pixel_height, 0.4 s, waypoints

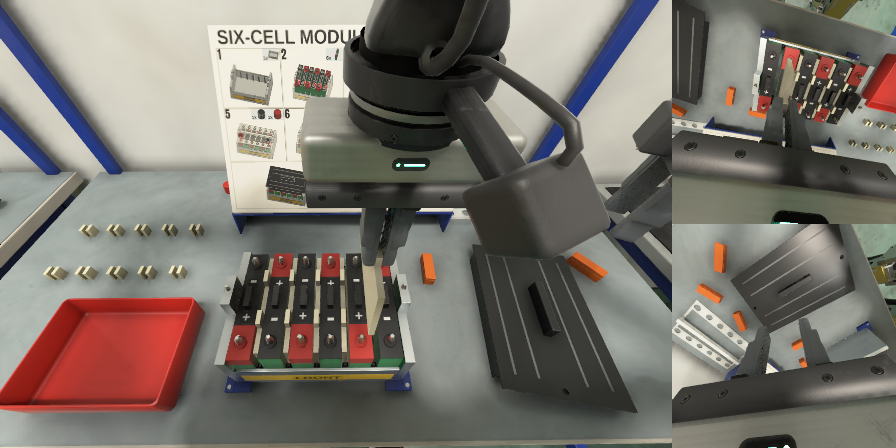R 320 216 202, 0 100 0, -44 0 -90, 36. L 37 189 136, -1 100 0, -100 -1 -1, 5. Base. Head 0 49. Camera 432, 0 75 66, 100 0 0

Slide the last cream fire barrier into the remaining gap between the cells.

R624214217 L387266222500500499495 B500500500
